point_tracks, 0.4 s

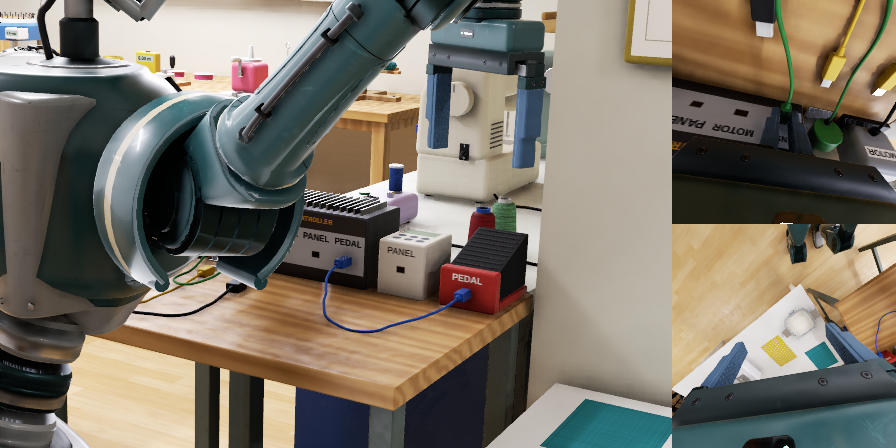R 138 -76 1078, -3 97 23, -58 -20 79, 110. L -140 25 1820, 14 84 52, -87 -14 47, 13. Base. Camera 501, 3 -97 -23
0: (486.0, 17.7, 1.051)
1: (526.5, 154.8, 1.027)
2: (434.1, 134.6, 1.129)
10: (234.7, 174.6, 1.758)
11: (240.2, 237.1, 1.828)
12: (257.0, 240.1, 1.813)
base: (0.000, 0.000, 0.000)

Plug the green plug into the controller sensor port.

0: (486.1, 17.6, 1.050)
1: (526.6, 154.8, 1.026)
2: (434.2, 134.6, 1.129)
10: (234.8, 174.8, 1.757)
11: (237.0, 236.8, 1.830)
12: (261.0, 241.1, 1.807)
